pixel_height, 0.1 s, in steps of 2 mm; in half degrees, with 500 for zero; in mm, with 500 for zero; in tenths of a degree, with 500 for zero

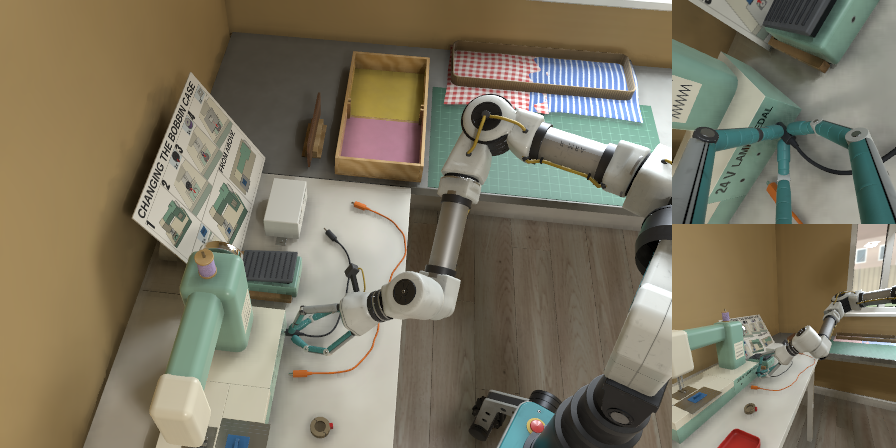R -74 1189 634, -77 63 8, 63 78 -7, 7, tips 0 -7 196, 10 5 198, -10 6 198. Base. Camera 1982, 1 79 61, 100 -1 0

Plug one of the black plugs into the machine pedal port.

R291331396500500500493t500506498i480492491m519492492 B500500500
